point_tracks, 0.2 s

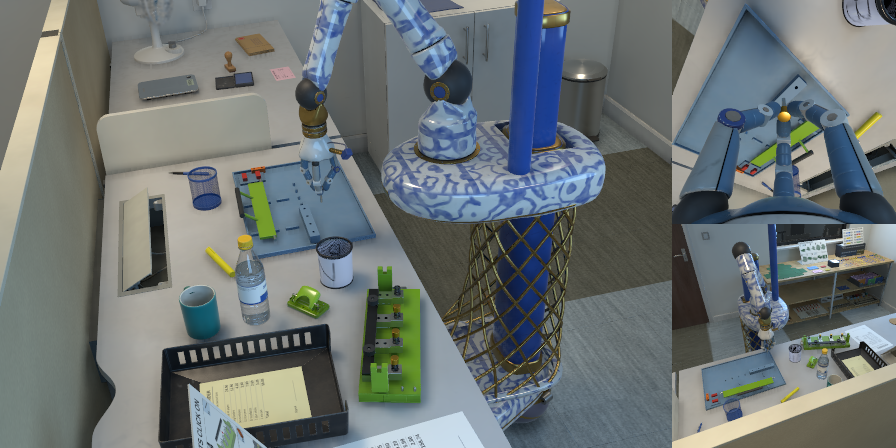R -40 -92 1919, 7 84 55, -90 29 -33, 10, tips 0 -13 146, 12 6 147, -12 6 147. Base. Camera 1106, -6 -84 -54
0: (315.0, 143.1, 1.853)
1: (324.6, 184.4, 1.924)
2: (313.6, 187.7, 1.914)
3: (0.000, -0.013, 0.146)
4: (0.012, 0.006, 0.147)
5: (-0.012, 0.006, 0.147)
base: (0.000, 0.000, 0.000)

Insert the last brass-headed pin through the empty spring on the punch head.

0: (323.4, 153.6, 1.805)
1: (331.0, 196.1, 1.874)
2: (324.0, 198.8, 1.865)
3: (0.000, -0.003, 0.141)
4: (-0.002, -0.001, 0.139)
5: (0.002, -0.002, 0.138)
